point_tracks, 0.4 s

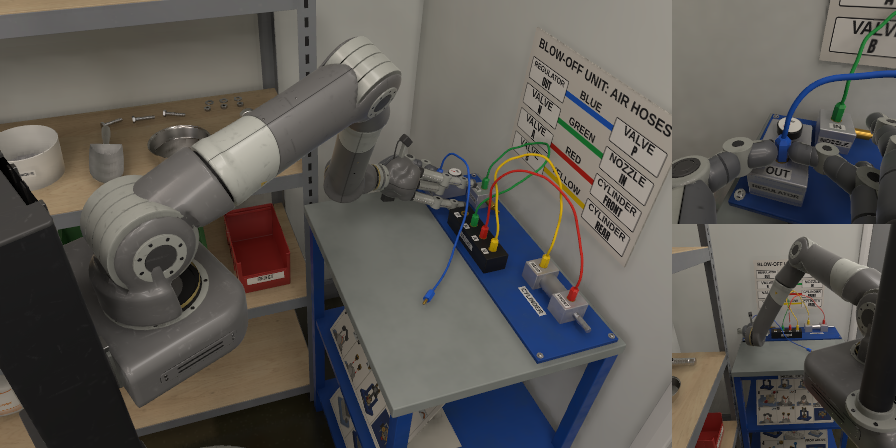R 250 -120 1400, 84 -8 54, 49 56 -67, 10, tips 0 -19 159, 30 95 176, 0 14 162, -30 95 176. Base. Camera 870, 1 -77 -64
0: (399.7, 175.1, 1.335)
1: (434.5, 170.2, 1.410)
2: (442.0, 176.4, 1.390)
3: (0.000, -0.019, 0.159)
4: (0.030, 0.095, 0.176)
5: (0.000, 0.014, 0.162)
6: (-0.030, 0.095, 0.176)
base: (0.000, 0.000, 0.000)

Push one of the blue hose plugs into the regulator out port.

0: (389.4, 172.6, 1.321)
1: (422.6, 166.5, 1.403)
2: (434.4, 176.3, 1.372)
3: (0.000, -0.026, 0.158)
4: (0.030, 0.116, 0.164)
5: (0.000, 0.024, 0.161)
6: (-0.030, 0.116, 0.164)
